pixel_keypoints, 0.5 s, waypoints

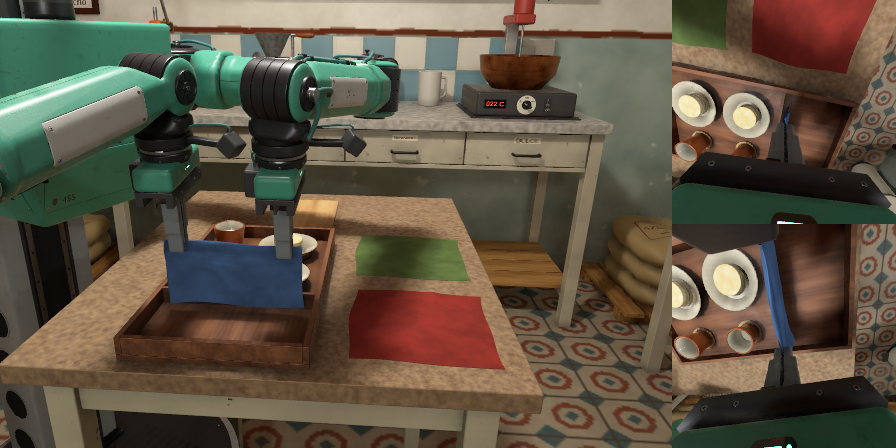R -213 23 708, -1 90 44, -7 44 -90, 2. L -69 31 700, -1 90 44, -7 44 -90, 2. Base. Camera 373, 1 -94 -34

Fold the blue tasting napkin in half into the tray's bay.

R321437462343541491338554500 L441447461447564500448551491 B500500500
